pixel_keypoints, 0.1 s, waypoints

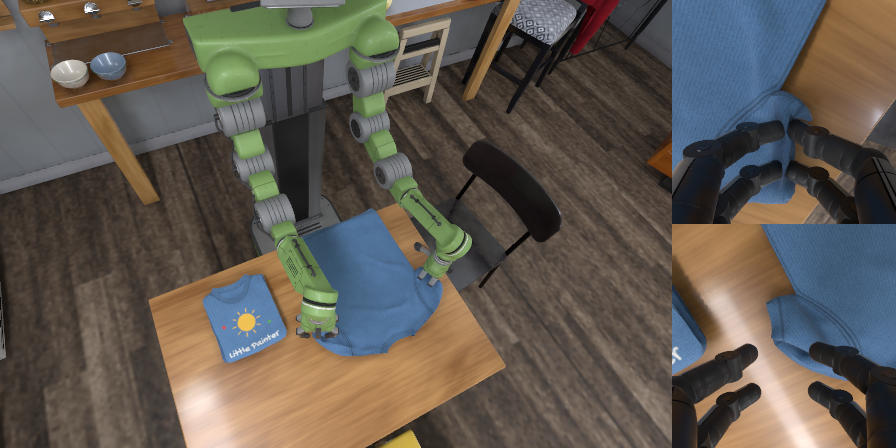R -54 304 1110, -6 50 86, 100 2 6, 40, tips 18 -28 147, 18 28 147, -18 28 147, -18 -28 147. L 310 174 1280, -6 50 86, 62 -66 43, 0, tips 19 9 144, 18 -7 143, -18 -7 144, -18 8 144. Base. Camera 1205, 6 -50 -86

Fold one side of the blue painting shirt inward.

R481637501471655501489655500t500500500i500501500m500500500r500500500 L600552480591571481587577481t500479488i500527484m500529482r500470482 B499500500
